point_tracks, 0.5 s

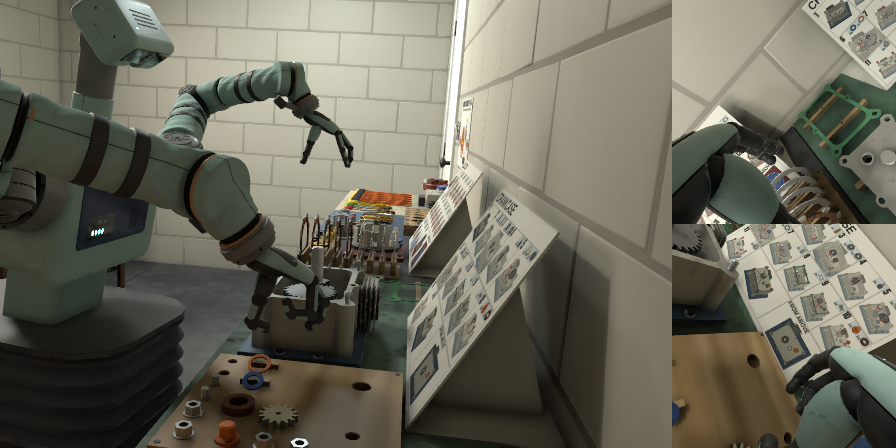R -59 129 726, -5 98 19, 94 -1 34, 27, tips 13 13 92, 13 67 94, 5 37 61. L -23 -140 1349, -6 98 18, -99 -8 11, 81, tips 13 10 103, 18 -89 104, 3 -90 105. Camera 1241, 6 -98 -18
0: (289.9, 233.0, 0.704)
1: (267.0, 331.6, 0.718)
2: (304.7, 328.7, 0.734)
3: (0.013, 0.013, 0.092)
4: (0.013, 0.067, 0.094)
5: (0.005, 0.037, 0.061)
10: (327.6, 106.1, 1.327)
11: (302.5, 159.0, 1.354)
12: (346.9, 162.0, 1.343)
13: (0.013, 0.010, 0.103)
14: (0.018, -0.089, 0.104)
15: (0.003, -0.090, 0.105)

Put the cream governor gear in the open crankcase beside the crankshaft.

0: (282.6, 283.2, 0.678)
1: (256.6, 384.5, 0.692)
2: (299.7, 380.3, 0.709)
3: (0.013, 0.009, 0.091)
4: (0.013, 0.070, 0.091)
5: (0.005, 0.037, 0.063)
10: (327.8, 106.2, 1.327)
11: (302.7, 159.1, 1.354)
12: (347.0, 162.1, 1.343)
